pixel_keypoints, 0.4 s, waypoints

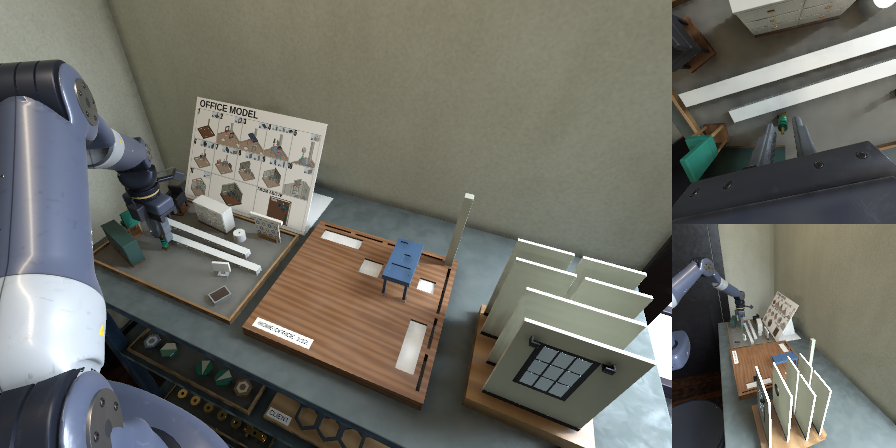R -436 26 894, -1 76 65, 90 28 -32, 26. Base. Camera 660, 1 -76 -65

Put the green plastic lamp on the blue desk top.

R315468523324520521338528521 B500500500
